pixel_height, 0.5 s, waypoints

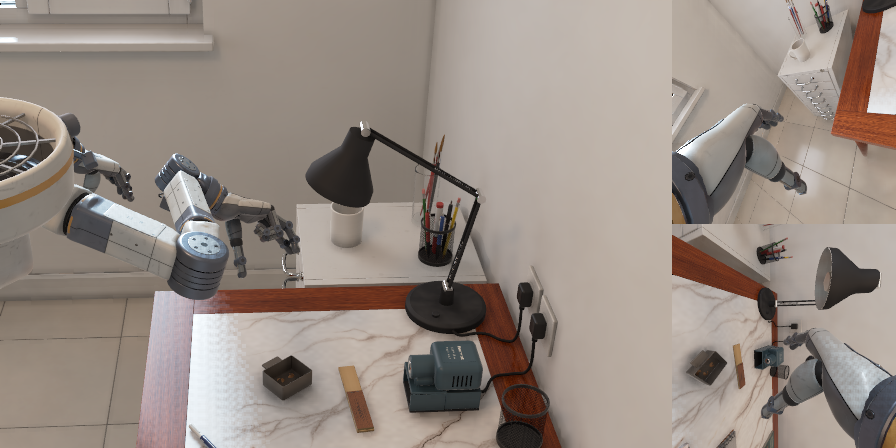R -94 996 1485, 44 77 -46, 72 0 70, 96, tips 15 -12 123, 23 106 124, 6 106 125, -10 40 66, -21 39 60. L -433 1038 1726, 0 100 0, -65 0 -76, 96, tips 15 12 123, 21 -106 124, 4 -106 125, -13 -107 122, -28 -104 102. Camera 1252, 2 53 85, 100 -3 0

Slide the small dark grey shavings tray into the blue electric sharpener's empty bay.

R267311137t500500500i499500500m499500500r500500500l500500500 L110254095
